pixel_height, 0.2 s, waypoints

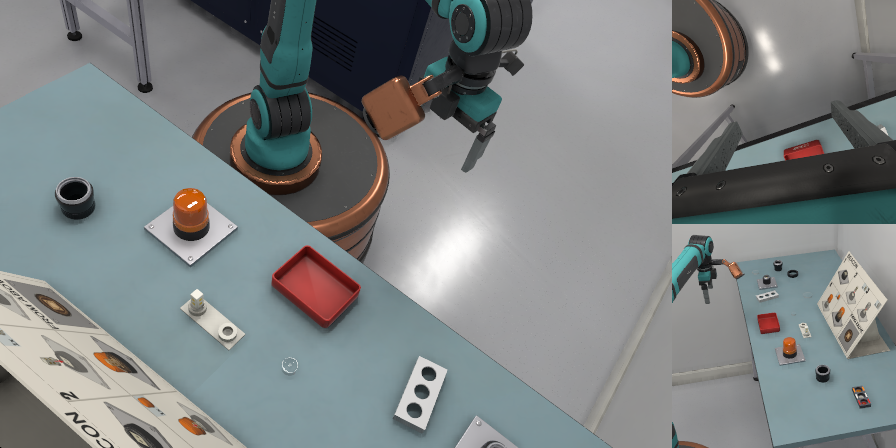R 269 655 696, 0 100 0, 67 0 -74, 110. Camera 854, 12 78 61, 99 -15 0

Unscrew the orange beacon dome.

R429140197500490500497
